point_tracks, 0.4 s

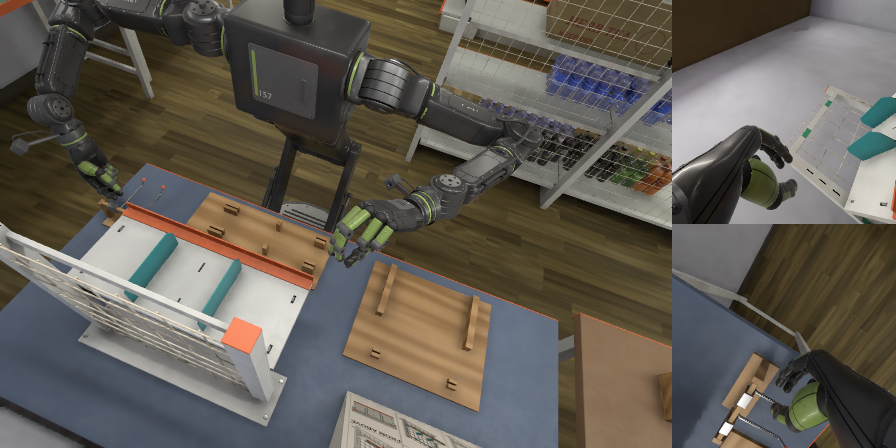R -571 -85 909, 70 67 25, -56 30 77, 21, tips 15 29 125, 24 65 125, 6 65 126, -10 40 66, -21 40 59. L 14 50 560, -62 78 -3, 50 43 75, 22, tips 15 -28 124, 24 -65 126, 6 -65 125, -10 -40 66, -21 -39 59. Base. Camera 1632, 11 -55 -83
0: (74.2, 157.3, 0.879)
1: (115.6, 187.5, 0.893)
2: (114.5, 193.3, 0.925)
3: (0.015, 0.029, 0.125)
4: (0.024, 0.065, 0.125)
5: (0.006, 0.065, 0.126)
6: (-0.010, 0.040, 0.066)
7: (-0.021, 0.040, 0.059)
10: (390.4, 196.0, 0.563)
11: (350.0, 259.0, 0.575)
12: (337.4, 249.6, 0.544)
13: (0.015, -0.028, 0.124)
14: (0.024, -0.065, 0.126)
15: (0.006, -0.065, 0.125)
16: (-0.010, -0.040, 0.066)
17: (-0.021, -0.039, 0.059)
base: (0.000, 0.000, 0.000)

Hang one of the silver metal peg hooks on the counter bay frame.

0: (74.2, 158.2, 0.879)
1: (115.6, 188.4, 0.893)
2: (114.4, 194.2, 0.924)
5: (0.007, 0.065, 0.125)
6: (-0.010, 0.040, 0.067)
7: (-0.021, 0.039, 0.059)
10: (390.4, 196.2, 0.563)
11: (349.9, 259.1, 0.575)
12: (337.4, 249.7, 0.544)
14: (0.024, -0.065, 0.125)
16: (-0.010, -0.040, 0.065)
17: (-0.021, -0.039, 0.060)
